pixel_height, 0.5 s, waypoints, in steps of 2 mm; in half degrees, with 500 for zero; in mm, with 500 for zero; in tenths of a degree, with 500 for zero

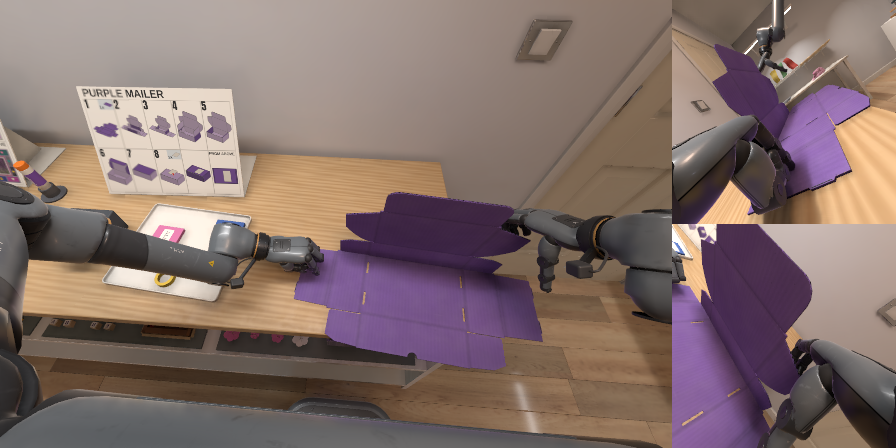R 363 489 291, 1 100 1, -25 0 97, 96, tips 19 -29 114, 27 81 105, 6 85 111, -16 79 106. L -53 653 337, 48 88 2, -88 48 -4, 0, tips 23 -44 80, 24 -48 124, 6 -44 75, -13 -40 67. Base. Camera 1487, 0 81 59, 100 0 0

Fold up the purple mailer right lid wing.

R519291484499500501499t500499499i500500501m500500500r500500499 L314270414500500501500t500500500i500502500m500500500r500500500 B500500500
